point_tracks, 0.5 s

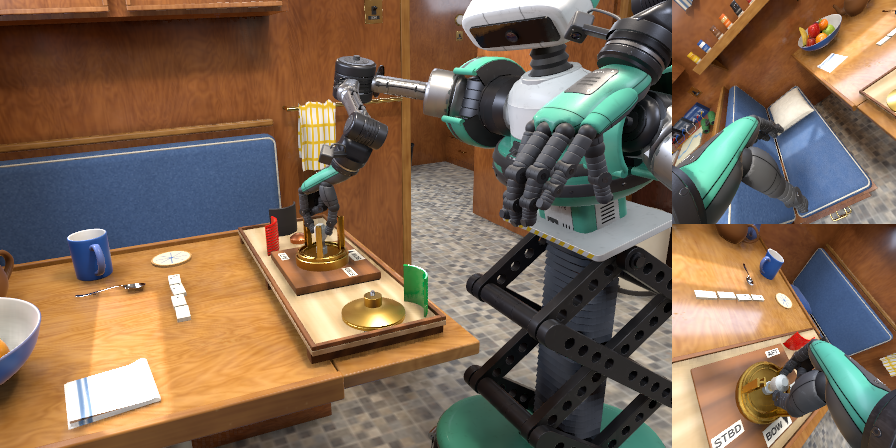R -32 8 1092, 5 95 31, -83 -13 54, 11, tips 13 28 124, 15 64 125, 7 45 62, -10 43 56, -22 41 51. L 230 -24 565, 5 95 32, 94 -16 31, 96, tips 15 12 123, 21 -106 124, 4 -106 125, -13 -107 122, -28 -104 102. Base. Camera 471, -5 -95 -32
0: (315.2, 167.8, 1.056)
1: (325.5, 227.9, 1.084)
2: (312.6, 225.9, 1.101)
3: (0.013, 0.028, 0.124)
4: (0.015, 0.064, 0.125)
5: (0.007, 0.045, 0.062)
6: (-0.010, 0.043, 0.056)
7: (-0.022, 0.041, 0.051)
10: (568.2, 80.0, 0.527)
11: (602.4, 192.1, 0.584)
12: (511.4, 208.2, 0.547)
13: (0.015, 0.012, 0.123)
14: (0.021, -0.106, 0.124)
15: (0.004, -0.106, 0.125)
16: (-0.013, -0.107, 0.122)
17: (-0.028, -0.104, 0.102)
base: (0.000, 0.000, 0.000)

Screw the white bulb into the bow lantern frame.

0: (315.5, 168.2, 1.053)
1: (321.5, 229.6, 1.077)
2: (317.1, 224.9, 1.106)
3: (0.013, 0.027, 0.124)
4: (0.015, 0.065, 0.125)
6: (-0.010, 0.043, 0.055)
7: (-0.021, 0.041, 0.051)
10: (568.4, 80.7, 0.527)
11: (602.5, 192.6, 0.584)
12: (511.5, 208.7, 0.547)
